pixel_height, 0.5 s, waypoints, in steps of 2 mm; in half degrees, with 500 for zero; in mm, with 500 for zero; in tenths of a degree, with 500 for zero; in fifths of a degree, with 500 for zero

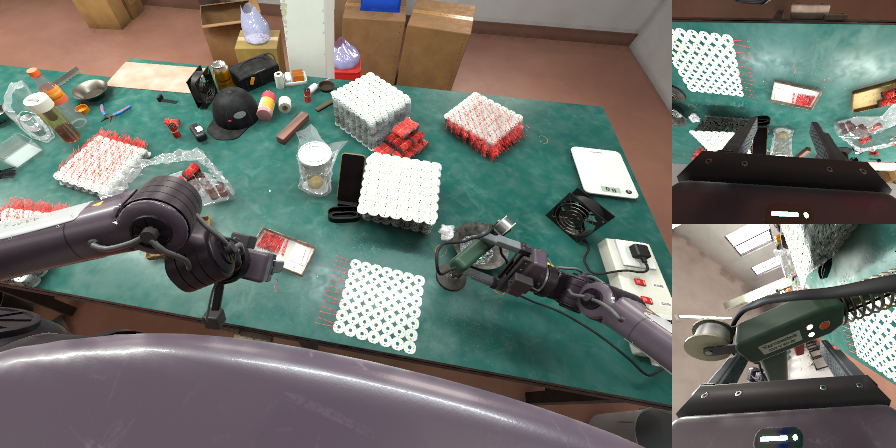R 310 606 296, -91 -1 42, -12 96 -24, 102. L -153 542 252, 10 90 41, -97 -1 24, 75. Base. Head 12 58. Camera 1566, 0 85 53, 100 0 0

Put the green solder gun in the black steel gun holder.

R480256480501500499501 L258260513 B500500499 E500500
